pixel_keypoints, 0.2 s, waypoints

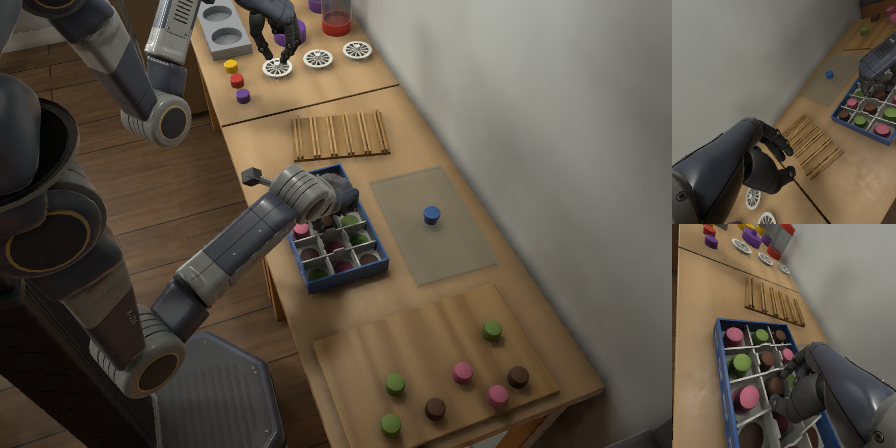R -18 -10 1034, 1 59 81, 42 -74 53, 15, tips 17 26 124, 15 69 126, 6 44 71, -10 41 63, -21 39 57. L -114 -326 1063, 0 61 79, -100 -4 3, 13, tips 15 -33 124, 24 -61 126, 6 -61 126, -10 -40 66, -22 -39 59. Base. Camera 852, 0 -61 -79

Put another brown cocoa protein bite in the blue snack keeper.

R488418475487497475496472479t499498501i500500500m500500500r500500500l501500500 L434158500430245500450246500t500500500i500501500m500500500r500500500l500500500 B500500500
